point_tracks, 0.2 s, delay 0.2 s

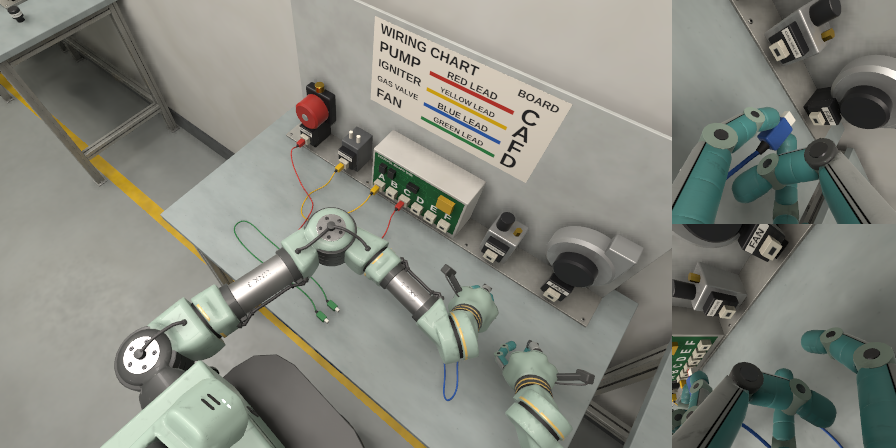R 399 258 871, 34 -23 91, -26 91 33, 36, tips 0 29 102, 22 12 146, -22 12 147. L 323 150 904, 51 -18 84, 39 -82 -41, 22, tips 0 -29 102, 14 -5 150, -13 -4 149. Base. Camera 1896, -3 -52 -85
0: (529.8, 378.0, 0.761)
1: (530.0, 334.3, 0.861)
2: (519.0, 355.9, 0.880)
3: (0.000, 0.029, 0.102)
4: (0.022, 0.012, 0.146)
5: (-0.022, 0.012, 0.147)
10: (469.3, 311.4, 0.804)
11: (487.7, 284.3, 0.896)
12: (477.4, 298.8, 0.913)
13: (0.000, -0.029, 0.102)
14: (0.014, -0.005, 0.150)
15: (-0.013, -0.004, 0.149)
base: (0.000, 0.000, 0.000)

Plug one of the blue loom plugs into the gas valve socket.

0: (529.8, 378.1, 0.761)
1: (530.1, 334.3, 0.861)
2: (518.9, 356.0, 0.880)
4: (0.021, 0.012, 0.146)
10: (471.2, 293.7, 0.912)
11: (484.2, 275.8, 1.010)
12: (478.2, 284.5, 1.020)
14: (0.002, -0.002, 0.145)
15: (-0.001, -0.002, 0.145)
